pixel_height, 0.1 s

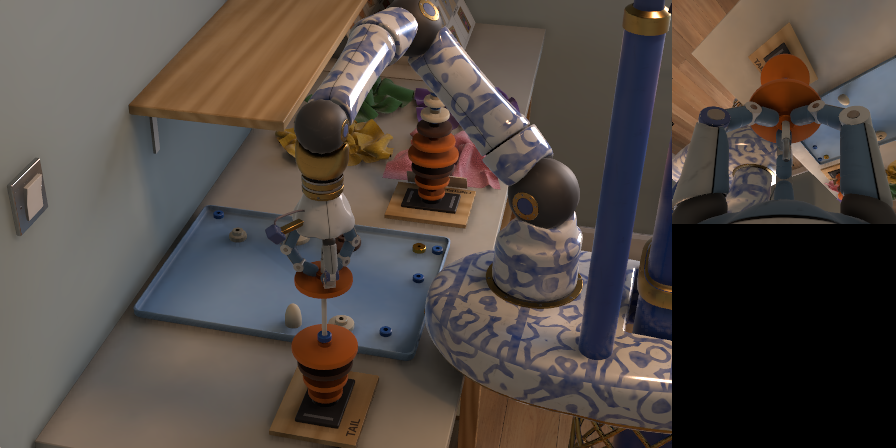R -24 924 1310, 0 100 0, -20 0 98, 16, tips 0 -15 132, 15 8 132, -13 8 132. Base. Camera 1184, 0 54 84, 100 1 0

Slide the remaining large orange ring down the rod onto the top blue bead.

R324279255500500500485t500506496i489494493m509495493 B500500500
